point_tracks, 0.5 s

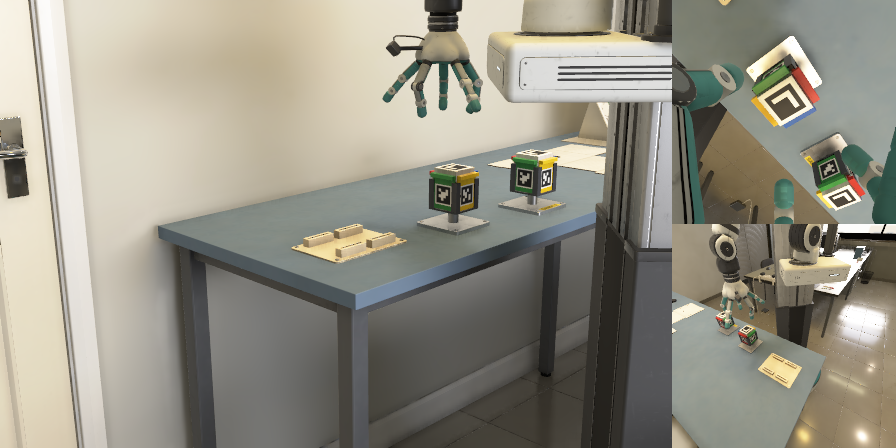R 210 -232 1676, 2 96 27, 72 -20 66, 100, tips 0 -58 146, 112 -37 129, 34 47 146, -34 47 147, -113 -37 129. Base. Camera 1292, -2 -96 -27
0: (441.5, 44.9, 1.643)
1: (420.8, 109.6, 1.636)
2: (459.1, 103.2, 1.716)
3: (0.000, -0.058, 0.146)
4: (0.112, -0.037, 0.129)
5: (0.034, 0.047, 0.146)
6: (-0.034, 0.047, 0.147)
7: (-0.113, -0.037, 0.129)
base: (0.000, 0.000, 0.000)

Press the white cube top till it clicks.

done
